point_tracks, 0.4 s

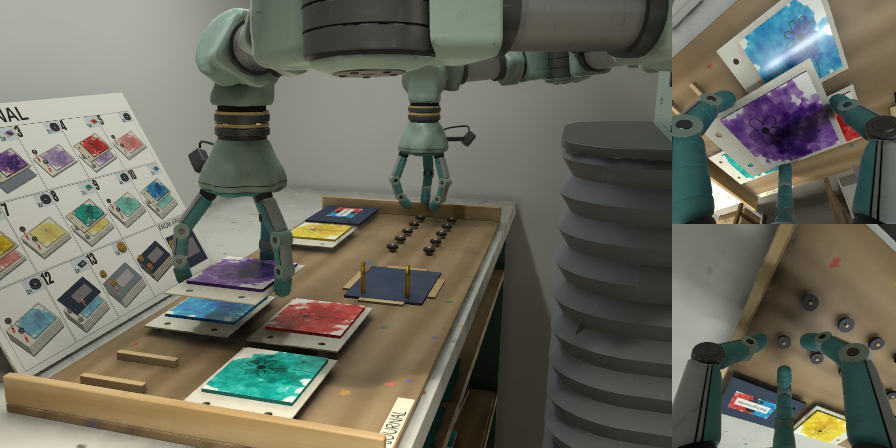R 163 -45 1371, 0 97 23, -32 22 -92, 41, tips 0 -29 146, 25 15 147, -25 15 147. L -103 52 817, -1 98 21, 31 -20 93, 113, tips 0 62 148, 58 -31 147, -58 -31 147. Base. Camera 325, 0 -97 -23
0: (422.7, 135.9, 1.344)
1: (424.4, 196.4, 1.400)
2: (417.7, 202.6, 1.343)
3: (0.000, -0.029, 0.146)
4: (0.025, 0.015, 0.147)
5: (-0.025, 0.015, 0.147)
10: (241.9, 163.2, 0.792)
11: (267.3, 255.2, 0.878)
12: (216.2, 285.4, 0.755)
13: (0.000, 0.062, 0.148)
14: (0.058, -0.031, 0.147)
15: (-0.058, -0.031, 0.147)
base: (0.000, 0.000, 0.000)

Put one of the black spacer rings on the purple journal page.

0: (422.7, 135.9, 1.344)
1: (424.5, 196.4, 1.400)
2: (417.7, 202.6, 1.343)
10: (318.7, 152.5, 0.871)
11: (333.8, 238.3, 0.952)
12: (301.9, 261.3, 0.844)
13: (0.000, 0.060, 0.148)
14: (0.040, -0.028, 0.148)
15: (-0.040, -0.029, 0.148)
